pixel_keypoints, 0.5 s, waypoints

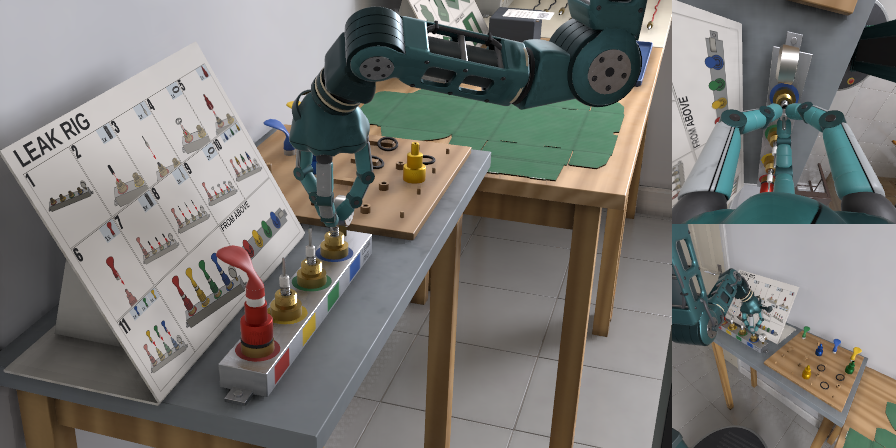R -4 -17 1253, 3 87 49, 77 29 -57, 7, tips 0 -11 152, 10 6 152, -11 6 152. Base. Camera 605, 0 -90 -43

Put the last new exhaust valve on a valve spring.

R494361504491487503503493506t500505497i493496496m508494496 B500500500
